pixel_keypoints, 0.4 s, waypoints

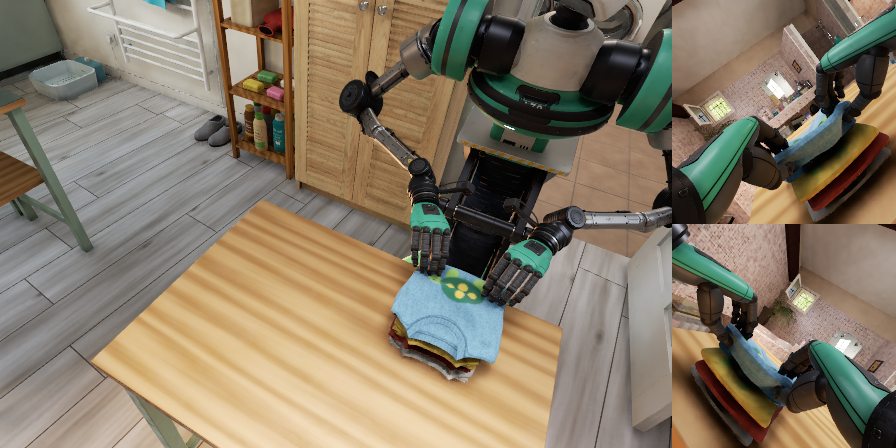R 203 91 854, -6 100 8, 2 8 -100, 9, tips 16 36 124, 21 59 125, 4 60 126, -13 59 122, -28 59 110. L 306 135 818, -52 83 21, 52 12 85, 10, tips 15 -35 124, 21 -60 125, 4 -60 125, -12 -58 121, -28 -61 110. Base. Camera 745, 6 -71 -70

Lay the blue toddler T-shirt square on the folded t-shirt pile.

R603475492596560501601566483t499493501i500504500m500504500r501505500l500506500 L690523493654597501650598485t499506501i500496500m500496500r500493500l500495500 B500500500
